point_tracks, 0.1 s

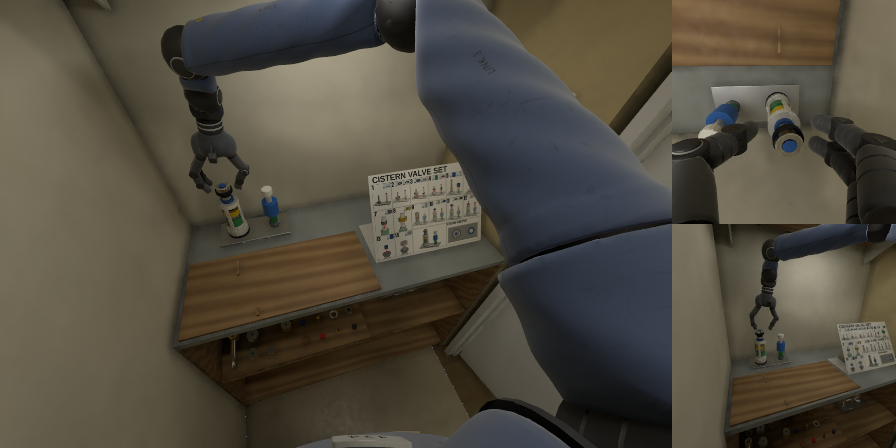R -346 -123 778, -16 67 73, -97 4 -25, 62, tips 0 -43 177, 15 42 178, -15 42 178. Camera 1541, 0 -71 -70
0: (214.4, 148.1, 0.691)
1: (236.2, 182.6, 0.788)
2: (207.1, 182.7, 0.768)
3: (0.000, -0.043, 0.177)
4: (0.015, 0.042, 0.178)
5: (-0.015, 0.042, 0.178)

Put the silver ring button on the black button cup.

0: (216.5, 154.7, 0.651)
1: (238.6, 188.3, 0.754)
2: (207.8, 189.8, 0.729)
